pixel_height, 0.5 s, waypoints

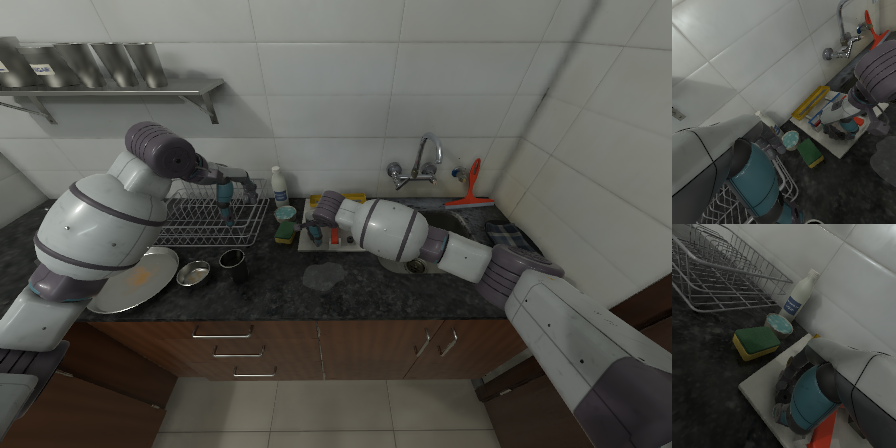R -75 611 592, 0 100 0, -35 0 94, 18, tips 22 39 152, 33 76 154, 9 77 154. L -273 400 507, 0 100 0, -26 0 -97, 86, tips 21 -5 153, 30 -111 155, 6 -112 154. Base. Head 0 42. Camera 644, 0 67 74, 100 0 0

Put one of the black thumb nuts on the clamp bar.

R314231070500500500485t500507499i500496499m500495498 L240208245500500500501t500500500i500500500m500500500 B500500500
